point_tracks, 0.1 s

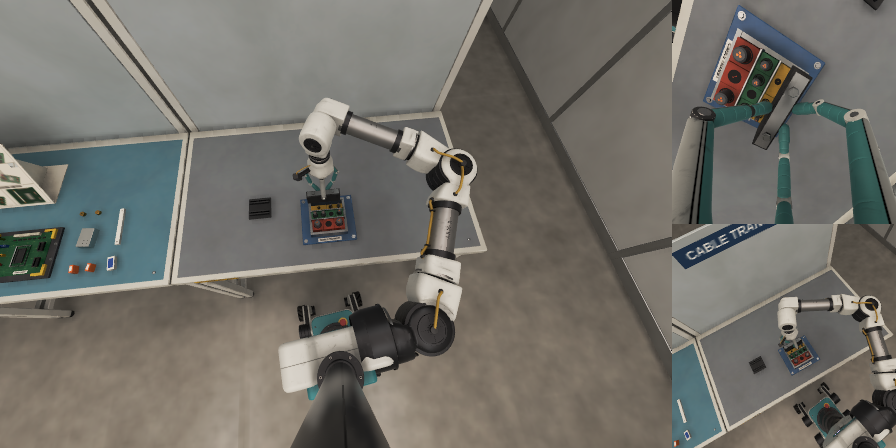R -46 -118 907, 0 36 93, -11 -93 36, 27, tips 0 -24 199, 16 9 199, -15 9 199. Base. Camera 944, 0 -36 -93
0: (320.1, 171.4, 0.796)
1: (322.6, 195.8, 0.899)
2: (321.4, 184.3, 0.916)
3: (0.000, -0.024, 0.199)
4: (0.016, 0.009, 0.199)
5: (-0.015, 0.009, 0.199)
base: (0.000, 0.000, 0.000)

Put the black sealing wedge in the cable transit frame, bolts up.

0: (323.1, 170.9, 0.801)
1: (325.0, 193.4, 0.907)
2: (324.2, 185.6, 0.919)
3: (0.000, -0.015, 0.197)
4: (0.016, 0.004, 0.198)
5: (-0.014, 0.004, 0.198)
